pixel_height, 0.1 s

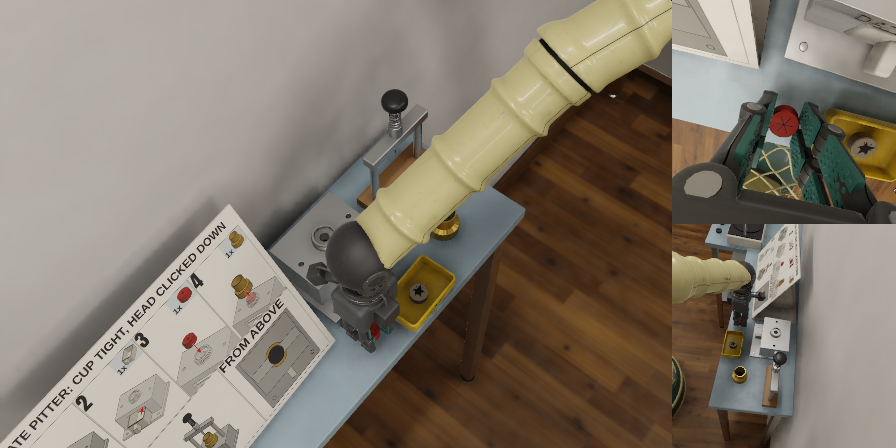R -43 1073 446, 0 100 0, 67 0 75, 26. Camera 1118, -7 86 50, 100 9 0

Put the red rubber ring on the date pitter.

R366313076500500500496
